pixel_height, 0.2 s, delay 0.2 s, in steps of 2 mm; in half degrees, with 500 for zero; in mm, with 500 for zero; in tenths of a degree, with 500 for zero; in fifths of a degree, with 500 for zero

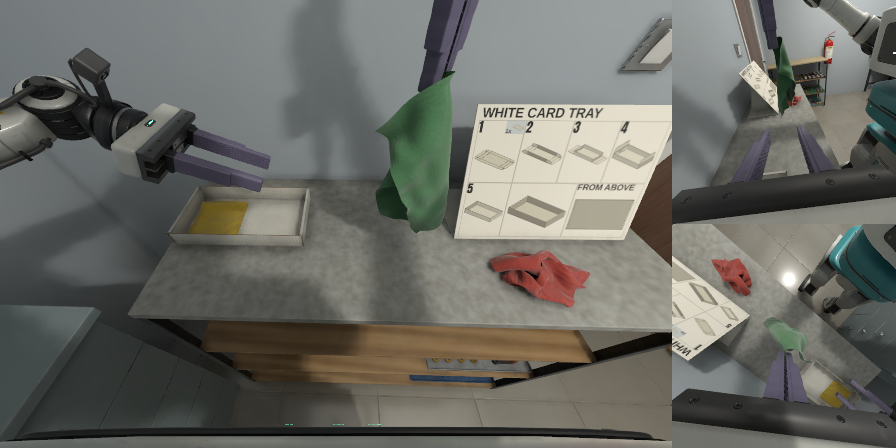R 119 96 316, 0 100 0, -87 0 -49, 2. L -128 228 317, 93 38 -1, -1 0 -100, 50. Base. Head 0 49. Camera 1355, 0 75 66, 100 0 0

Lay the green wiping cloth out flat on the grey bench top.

R433081629500491500498 L262170564499500495500
